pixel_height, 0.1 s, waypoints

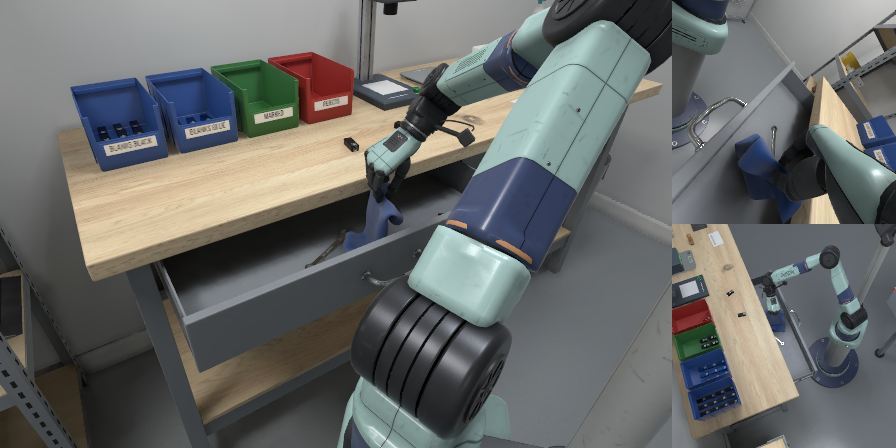R 99 459 749, -10 98 14, -84 0 -54, 0, tips 20 37 124, 17 57 125, 7 45 63, -10 43 56, -22 42 51. Camera 596, 0 58 82, 100 0 0

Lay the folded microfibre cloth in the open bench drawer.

R404208079500502500501t497512495i502485494m500500500r500500500l500500500
